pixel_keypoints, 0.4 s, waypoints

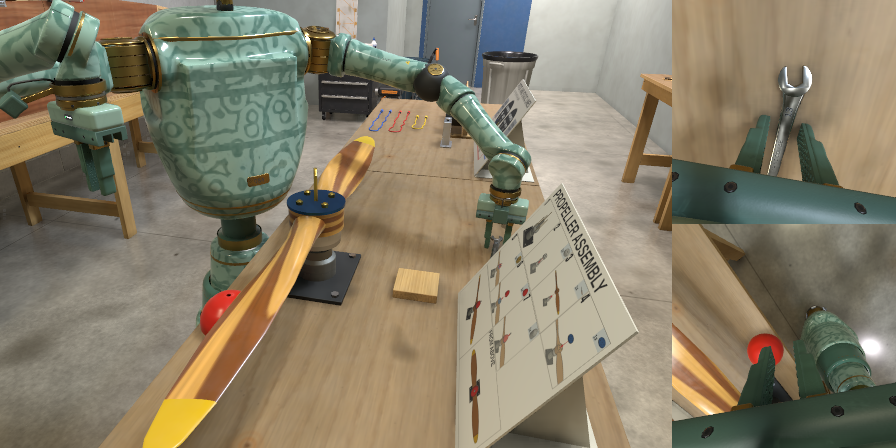R -355 -60 719, 0 90 44, -84 -24 49, 21. L 393 49 1167, 1 89 46, 92 17 -34, 30. Base. Camera 1433, 0 -90 -44

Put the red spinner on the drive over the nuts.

R248320500 L666459498668528498647523498 B500500500
